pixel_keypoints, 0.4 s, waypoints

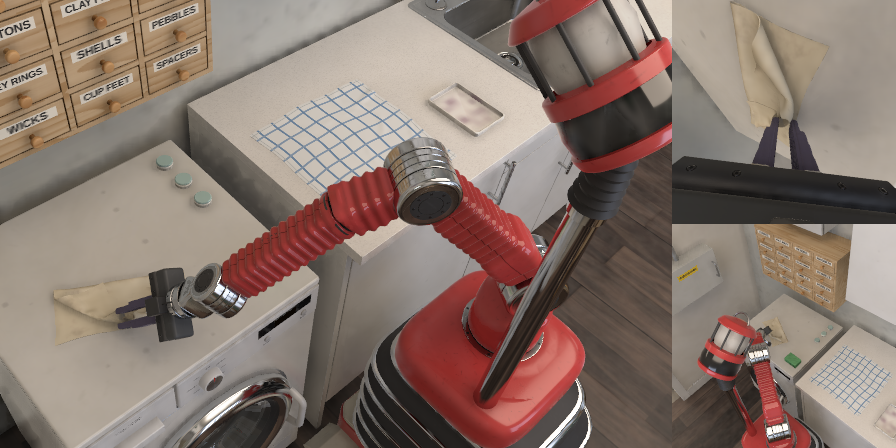R -413 183 1426, -77 25 58, 20 97 -15, 18. Camera 2120, 10 -65 -76

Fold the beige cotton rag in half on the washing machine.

R337617487297618489299647488
